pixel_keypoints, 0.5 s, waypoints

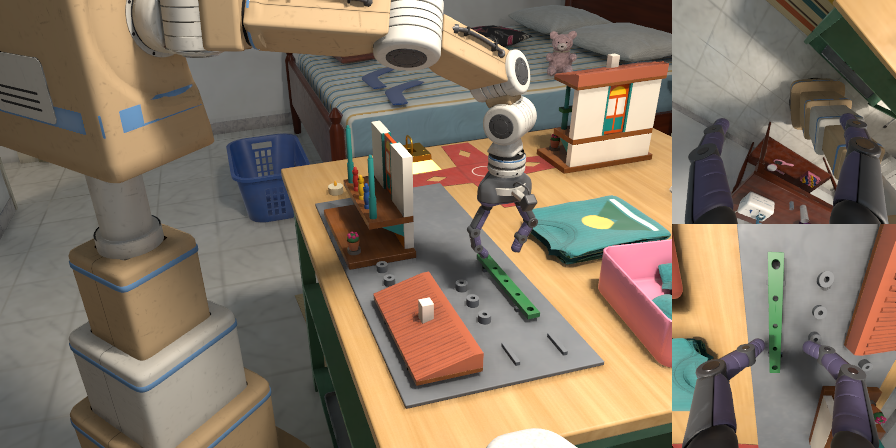R 289 42 1105, 6 88 48, -97 16 -17, 44, tips 0 -30 146, 0 30 147. L -444 -388 1524, 7 88 47, 79 24 -56, 126, tips 0 75 146, 0 -74 147. Base. Camera 1457, -7 -88 -47

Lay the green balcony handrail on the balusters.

R674469517685554515654562516t500500500i500500500 L307185500 B500500500
